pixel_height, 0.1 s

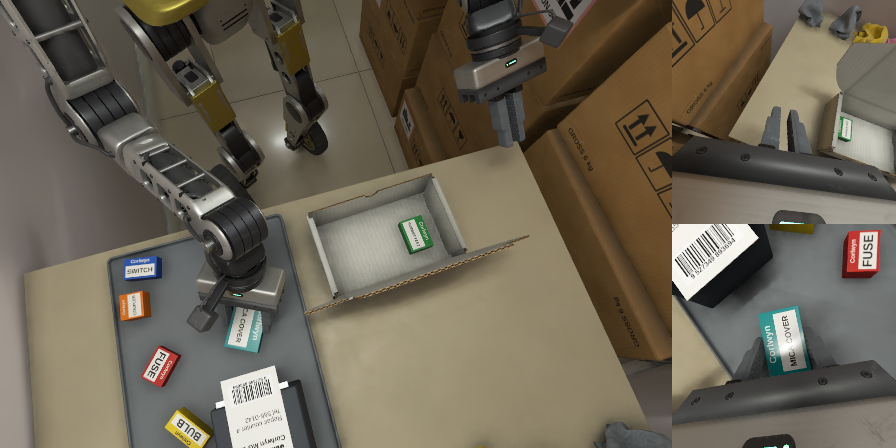R -135 621 17, -9 87 -49, -98 0 18, 53. L 264 509 282, 37 64 -67, -88 0 -48, 11. Base. Camera 642, 1 96 27, 100 -1 0

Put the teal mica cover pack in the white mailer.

R245320034500500500494 L510135133500500500500 B500500500
